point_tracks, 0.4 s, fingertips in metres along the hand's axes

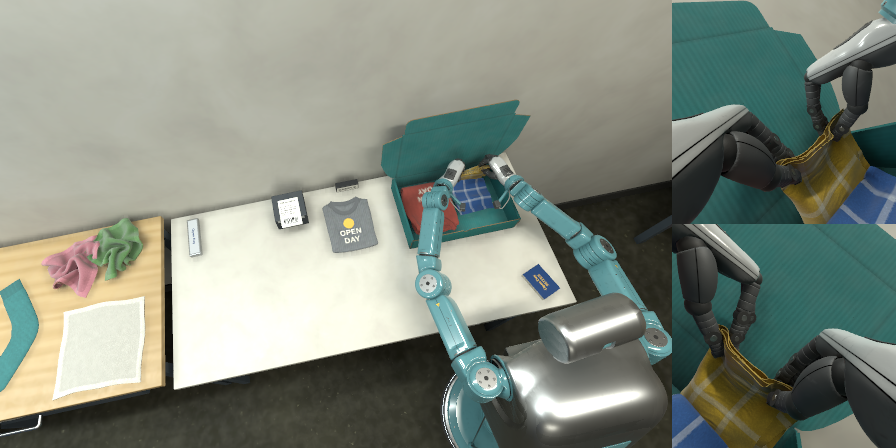R 542 -213 1428, -22 -19 96, -31 -91 -26, 0, tips 15 37 124, 20 52 125, 4 51 125. L 460 -197 1425, 47 -14 87, -23 93 28, 0, tips 14 -36 126, 21 -49 125, 4 -50 126. Base. Camera 1344, -5 -42 -90
0: (502.5, 167.1, 1.313)
1: (482.3, 167.9, 1.430)
2: (481.2, 162.7, 1.425)
3 thumb: (0.015, 0.037, 0.124)
4 index: (0.020, 0.052, 0.125)
5 middle: (0.004, 0.051, 0.125)
10: (453.0, 170.3, 1.321)
11: (459.0, 172.1, 1.428)
12: (460.7, 166.8, 1.422)
13 thumb: (0.014, -0.036, 0.126)
14 index: (0.021, -0.049, 0.125)
15 middle: (0.004, -0.050, 0.126)
base: (0.000, 0.000, 0.000)

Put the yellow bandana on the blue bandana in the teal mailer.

0: (502.7, 172.7, 1.317)
1: (483.4, 175.5, 1.436)
2: (482.0, 170.4, 1.432)
3 thumb: (0.017, 0.048, 0.120)
4 index: (0.020, 0.044, 0.122)
5 middle: (0.005, 0.048, 0.123)
10: (454.8, 176.1, 1.324)
11: (459.7, 179.9, 1.433)
12: (461.5, 174.7, 1.429)
13 thumb: (0.016, -0.053, 0.121)
14 index: (0.020, -0.041, 0.122)
15 middle: (0.004, -0.046, 0.124)
